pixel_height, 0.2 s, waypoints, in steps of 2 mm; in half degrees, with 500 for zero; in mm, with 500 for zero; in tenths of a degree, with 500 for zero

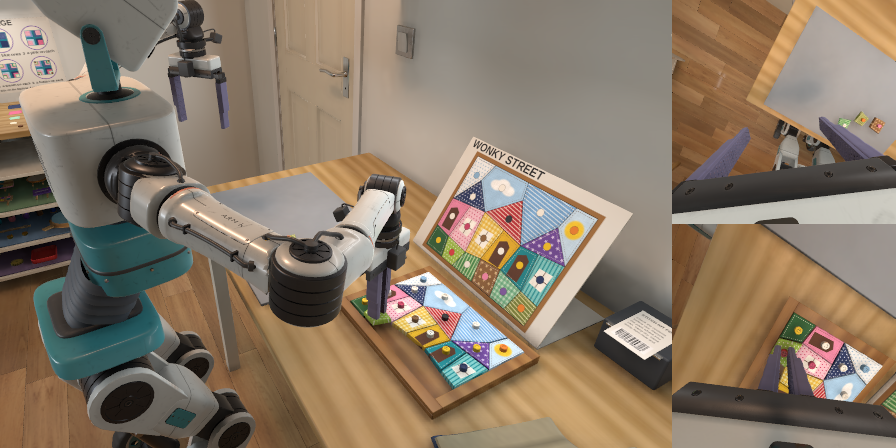R 82 625 707, 0 100 0, 64 0 77, 12. L -355 406 1211, 0 100 0, 92 0 -40, 128. Base. Camera 1451, 0 52 86, 100 0 0

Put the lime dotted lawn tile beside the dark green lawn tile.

R376309412500500500488 L203119522499502500500 B500500500
